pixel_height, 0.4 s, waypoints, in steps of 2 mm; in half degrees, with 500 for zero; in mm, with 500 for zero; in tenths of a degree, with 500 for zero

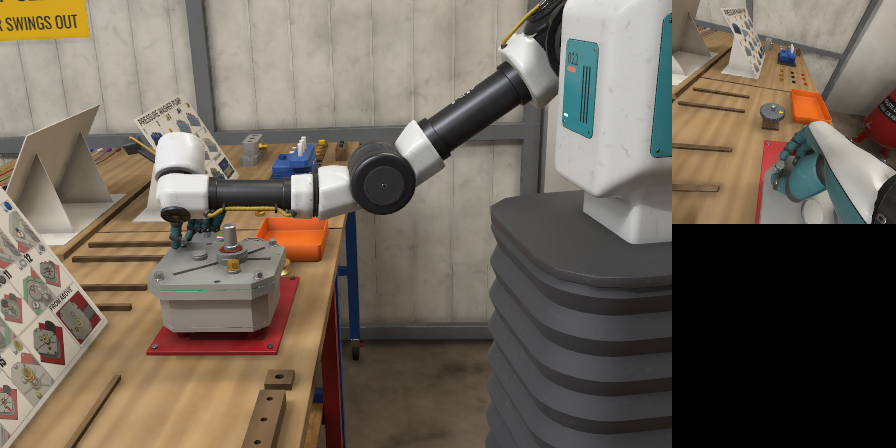R -292 423 1189, -36 92 15, 40 0 92, 11, tips 15 28 124, 16 66 125, 6 44 74, -10 40 66, -22 39 60. Base. Camera 1442, -1 32 95, 100 4 0

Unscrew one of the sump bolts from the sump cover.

R182237510500499501496t500504500i500497500m500500500l500500500 B500500500
